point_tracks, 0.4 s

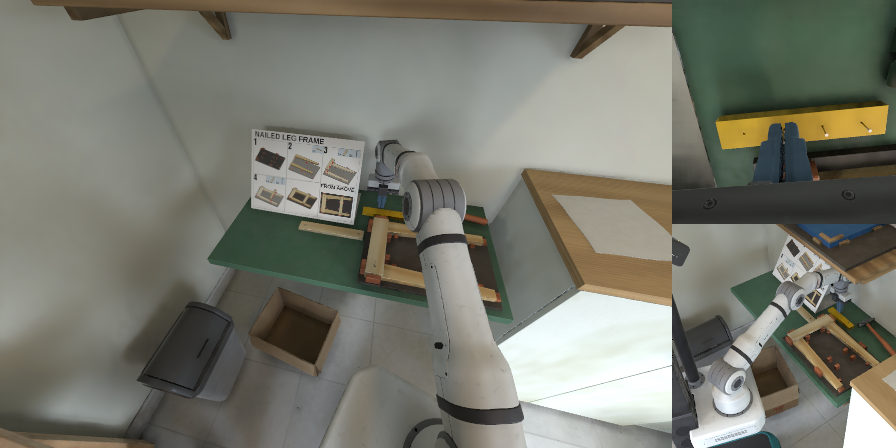R 174 -77 943, 4 68 73, 98 14 -18, 2. Base. Head 29 47. Camera 1508, 0 -68 -73
0: (383.5, 177.4, 0.856)
1: (377.3, 202.6, 0.945)
2: (383.0, 203.2, 0.941)
base: (0.000, 0.000, 0.000)
head: (0.507, 0.821)

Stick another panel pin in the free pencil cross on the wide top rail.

0: (382.5, 177.9, 0.858)
1: (377.2, 203.0, 0.947)
2: (382.4, 203.6, 0.943)
head: (0.509, 0.821)
